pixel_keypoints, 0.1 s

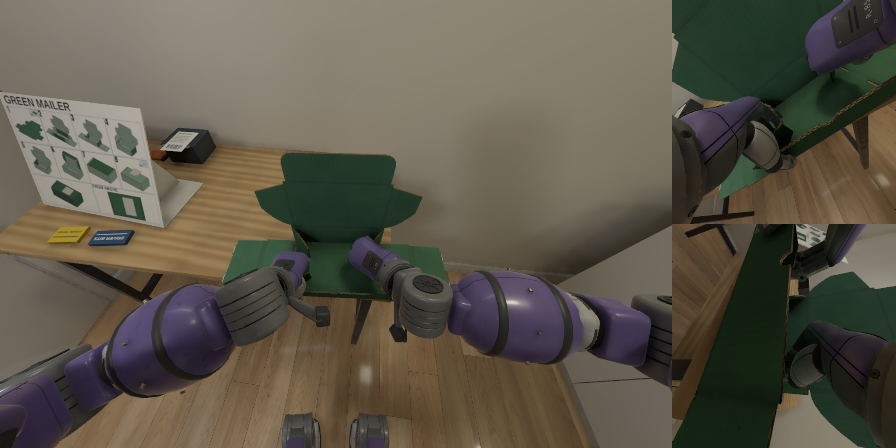R 83 67 539, 27 -9 96, -88 -43 20, 0, tips 11 46 121, 16 57 127, 7 45 63, -10 43 56. L -76 137 482, 0 63 78, -7 78 -63, 33, tips 16 -27 125, 21 -82 125, 4 -67 125, -12 -64 122. Base. Head 0 52. Camera 1306, 0 -62 -79

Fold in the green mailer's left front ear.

R525563515536547512530541512t511534478i511453469m500500500r500500500 L456551502462609506466578498t499496500i500501500m500499500r500500500 B500500500 E500500
